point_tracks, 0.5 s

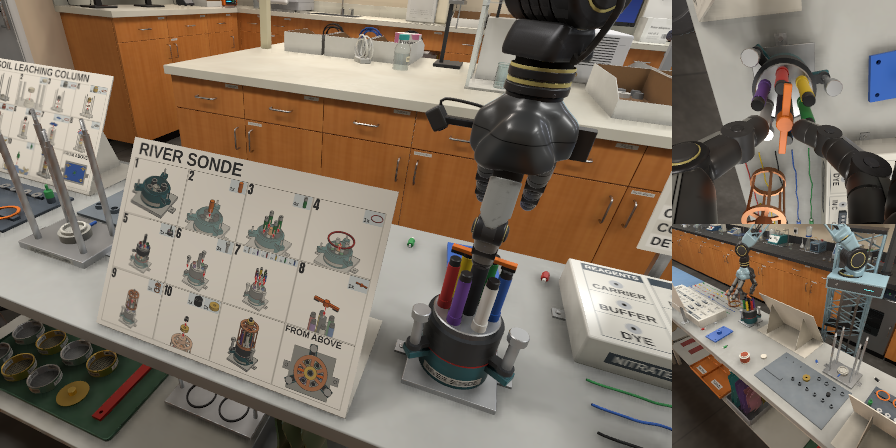R 188 21 481, -6 86 51, 48 -43 76, 21, tips 0 -27 175, 30 119 162, 0 18 176, -30 122 159. Base. Camera 480, 6 -86 -51
0: (516.8, 146.5, 0.419)
1: (485.0, 247.8, 0.465)
2: (491.1, 232.5, 0.497)
3: (0.000, -0.027, 0.175)
4: (0.030, 0.119, 0.162)
5: (0.000, 0.018, 0.176)
6: (-0.030, 0.122, 0.159)
base: (0.000, 0.000, 0.000)

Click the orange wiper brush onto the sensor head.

0: (514.1, 153.9, 0.425)
1: (482.4, 254.7, 0.468)
2: (489.6, 236.7, 0.504)
3: (0.000, -0.027, 0.176)
4: (0.030, 0.121, 0.160)
5: (0.000, 0.024, 0.178)
6: (-0.030, 0.125, 0.157)
base: (0.000, 0.000, 0.001)
